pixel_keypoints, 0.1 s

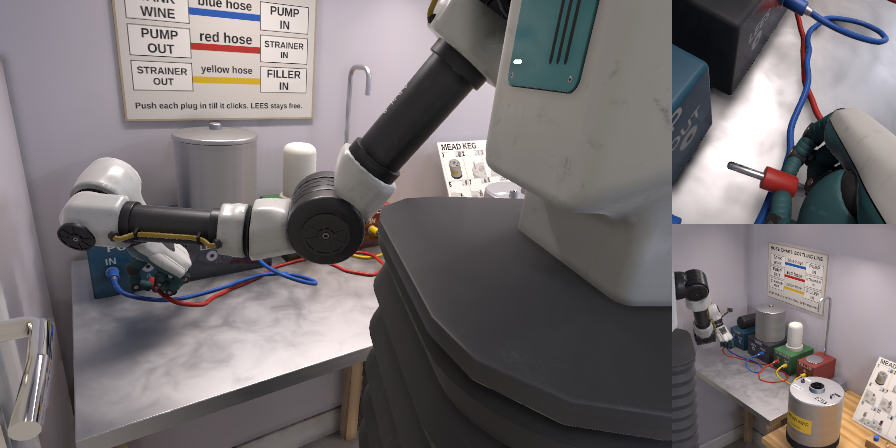R -312 119 747, -39 84 39, 82 11 56, 4, tips 18 33 106, 18 59 108, 7 45 63, -10 43 56, -22 42 51. Base. Camera 433, 6 -93 -35

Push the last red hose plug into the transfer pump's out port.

R334514508312598511324598506t503518490i505480487m500499501r500500500l501499501 B500500500
